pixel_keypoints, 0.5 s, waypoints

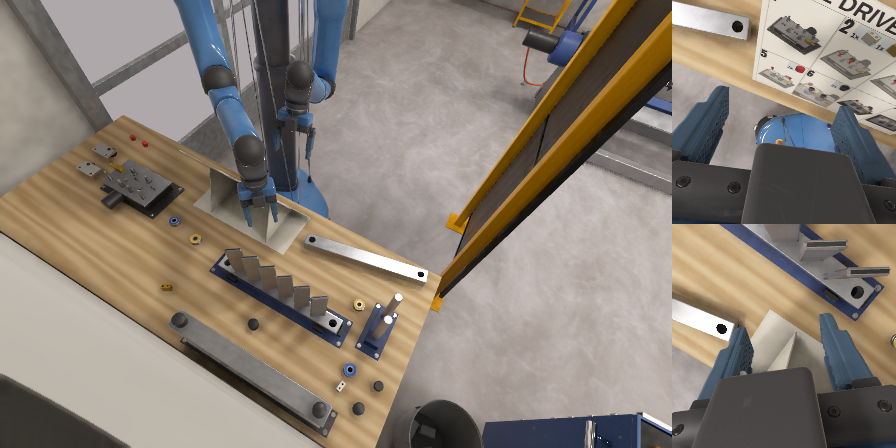R -213 -15 942, -1 74 68, -96 18 -21, 62. L -137 -232 1026, -17 80 57, -96 -28 10, 94. Base. Camera 1884, 9 -54 -84

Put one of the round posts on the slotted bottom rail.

R420441500441488501413496500 L461333500440383500474397500 B530580461
